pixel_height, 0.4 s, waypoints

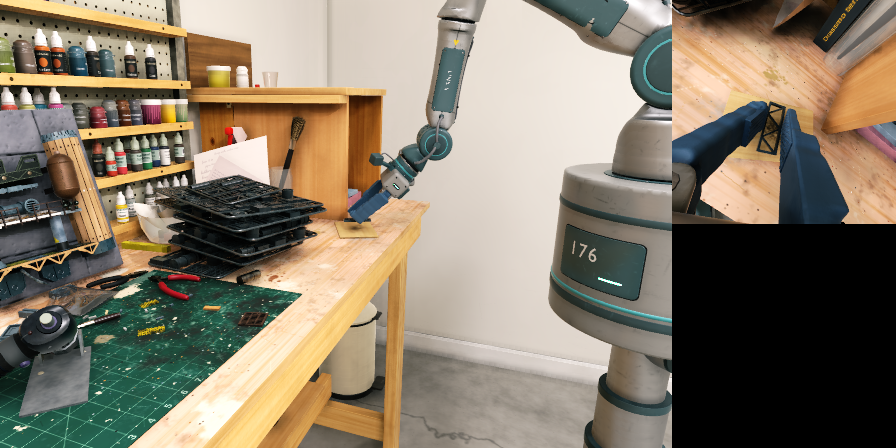R 48 273 1122, -70 70 12, 2 -15 99, 22. Camera 316, 0 26 97, 100 0 0

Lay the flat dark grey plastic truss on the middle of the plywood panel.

R354213039501501501495
